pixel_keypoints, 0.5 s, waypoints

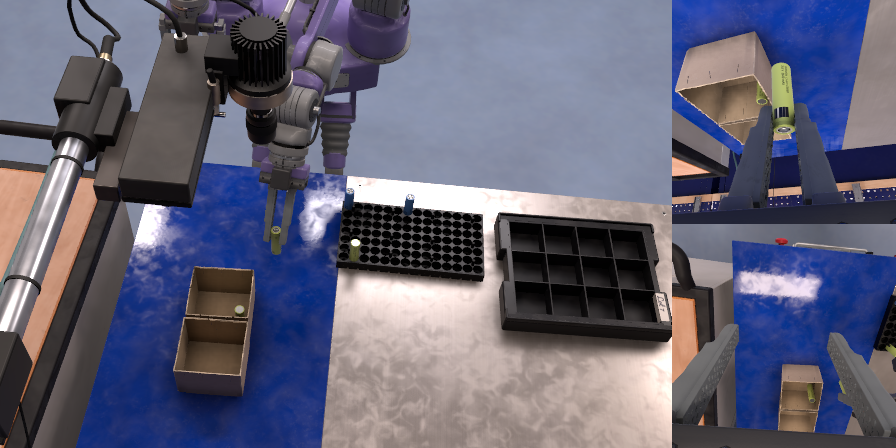R -249 -280 1498, -5 61 79, 100 9 -1, 80. L -109 22 1503, -16 94 30, 98 20 -9, 17. Camera 1368, 5 -61 -79

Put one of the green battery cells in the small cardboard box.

R355186500334263500389270500 L385485467385584467369580467
